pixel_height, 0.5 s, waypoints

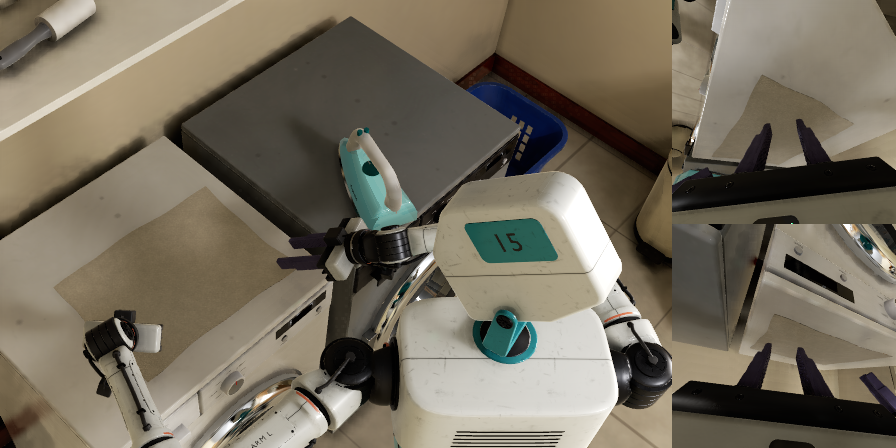R 4 1496 1106, -74 59 33, -41 0 -91, 46. L -277 1496 909, 2 82 58, -100 0 3, 46. Camera 1567, 5 78 62, 100 -7 0

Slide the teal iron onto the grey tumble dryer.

R305228112498514502509 L137330071500500500500
